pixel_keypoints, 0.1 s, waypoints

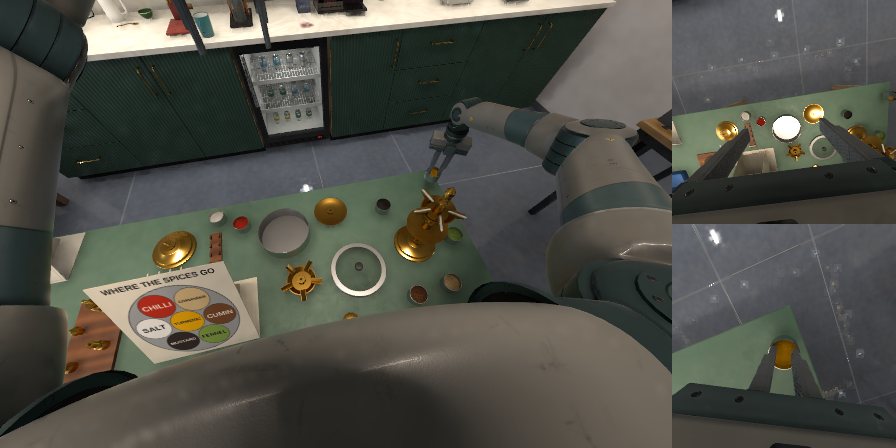R 402 -216 913, 0 50 87, 96 26 -15, 27. L -219 -389 483, 0 50 87, 98 -18 11, 128. Base. Head -12 60. Camera 764, 0 -50 -87

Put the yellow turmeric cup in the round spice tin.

R609381483589415486604419484 L371121499433225499363235499 B500500500 E501496
